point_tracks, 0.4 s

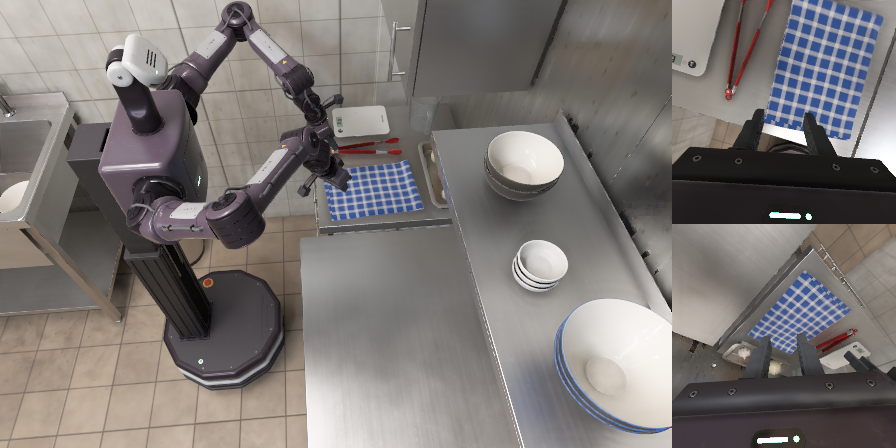R 8 -114 1355, 27 27 92, -79 -49 37, 31. L -11 -279 1575, 37 45 81, 30 77 -56, 47. Camera 2172, -2 -59 -81
0: (325.9, 167.9, 1.244)
1: (344.7, 187.7, 1.346)
2: (330.9, 179.7, 1.365)
10: (317.3, 117.7, 1.478)
11: (334.6, 147.0, 1.556)
12: (328.7, 133.7, 1.594)

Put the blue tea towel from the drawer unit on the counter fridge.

0: (326.2, 171.6, 1.256)
1: (344.8, 191.0, 1.357)
2: (331.1, 183.0, 1.376)
10: (317.6, 121.5, 1.489)
11: (334.7, 150.3, 1.568)
12: (328.9, 137.1, 1.606)
